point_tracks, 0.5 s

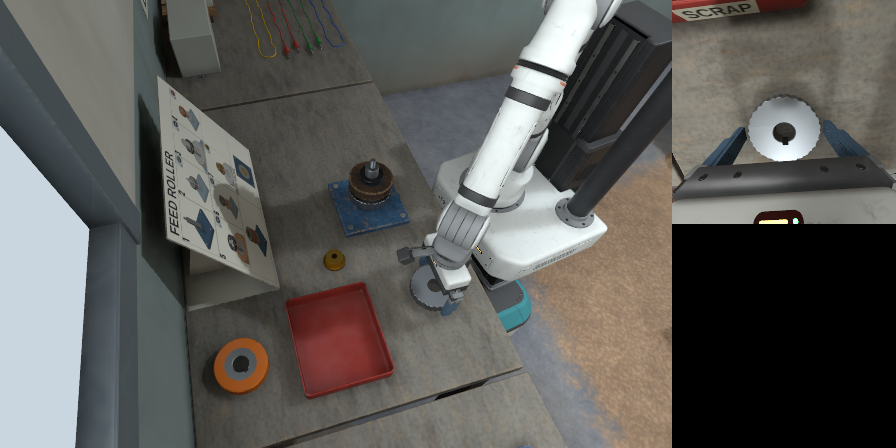R 207 127 865, -1 57 82, -26 -80 55, 110. Base. Camera 806, 1 -57 -82
0: (447.4, 254.7, 0.766)
1: (446.7, 312.2, 0.829)
2: (422.6, 257.7, 0.901)
base: (0.000, 0.000, 0.000)

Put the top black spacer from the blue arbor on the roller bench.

0: (440.0, 214.2, 0.747)
1: (436.4, 268.9, 0.819)
2: (418.6, 229.8, 0.872)
